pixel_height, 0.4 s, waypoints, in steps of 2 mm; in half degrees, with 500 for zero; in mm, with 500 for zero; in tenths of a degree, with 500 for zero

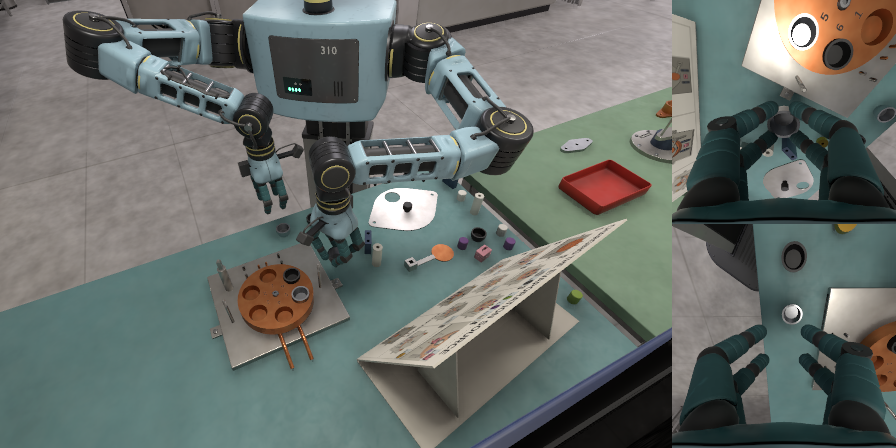R -172 594 654, 0 100 0, 43 0 -90, 34, tips 19 -25 131, 19 25 131, -19 25 131, -19 -25 131. L -19 584 481, 0 100 0, -77 0 63, 10, tips 19 13 130, 19 -13 130, -19 -15 130, -19 15 130. Base. Camera 1555, -2 72 69, 100 3 0

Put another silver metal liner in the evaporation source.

R270199480500500500501i500500500m500500500r500500500 L294280489500500500490t499493497i500512495m500513495r500486494 B500500500
